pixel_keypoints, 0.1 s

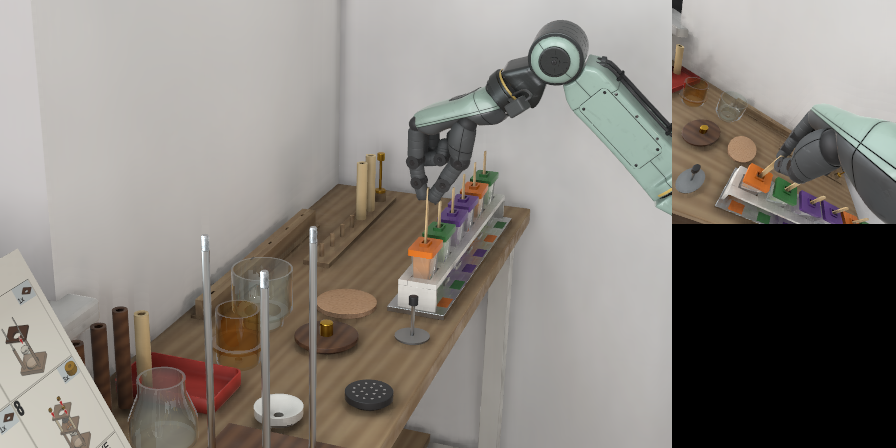R 131 -48 1562, -17 90 40, -88 -32 35, 0, tips 19 49 148, 22 64 150, 8 54 76, -14 52 67. Base. Camera 681, 1 -94 -35

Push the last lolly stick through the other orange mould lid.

R610332501t502513495i502487495m500500500r500500500 B500500500
